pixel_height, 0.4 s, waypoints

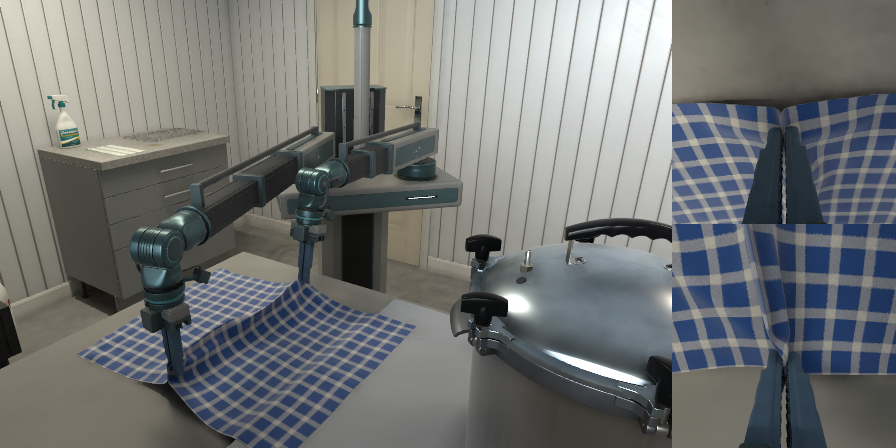R -296 546 719, 0 100 1, 77 1 -64, 3. L -85 540 1066, -11 98 -18, 85 0 -53, 2. Camera 597, 0 35 94, 100 1 0

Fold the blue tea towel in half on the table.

R172345096500500500503 L302259102500500500499
